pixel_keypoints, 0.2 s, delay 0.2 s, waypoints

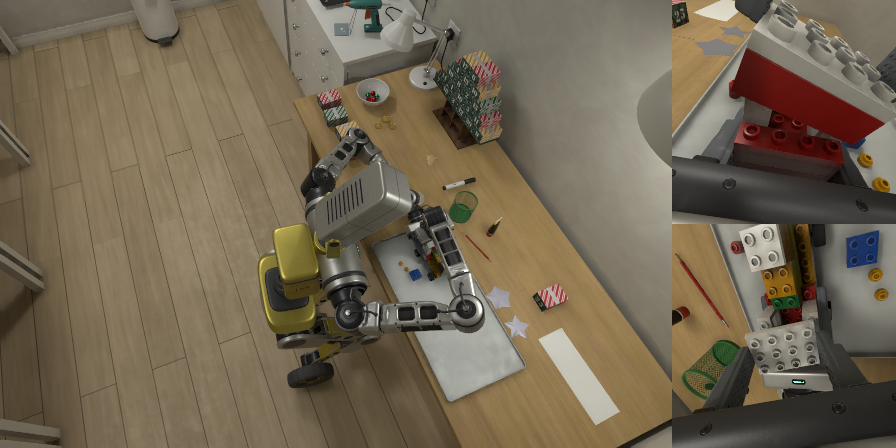R 325 45 1495, 20 29 93, -89 45 5, 63. L 336 101 1567, 36 92 -14, -92 33 -20, 64. Base. Camera 1454, 2 -48 -88

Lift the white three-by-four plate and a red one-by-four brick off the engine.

R599500488608508490589523489 L582495500586547500604537499 B500500500
